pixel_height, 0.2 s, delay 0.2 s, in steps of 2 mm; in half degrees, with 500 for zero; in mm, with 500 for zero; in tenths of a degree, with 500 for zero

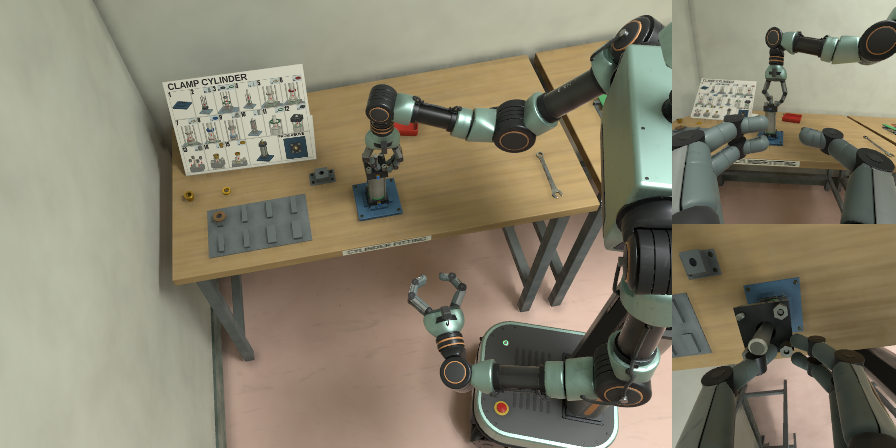R 15 1277 1013, -1 100 0, 100 1 7, 14, tips 0 -16 145, 12 15 147, -12 15 147. L 113 1237 651, -17 -11 98, 99 0 17, 29, tips 0 24 129, 12 -23 131, -12 -23 131. Base. Camera 2317, -7 84 54, 100 9 0

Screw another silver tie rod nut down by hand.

R382165520500452500499t500500500i500500500m500500500 L431274540500500500499t500500500i500501500m500500500
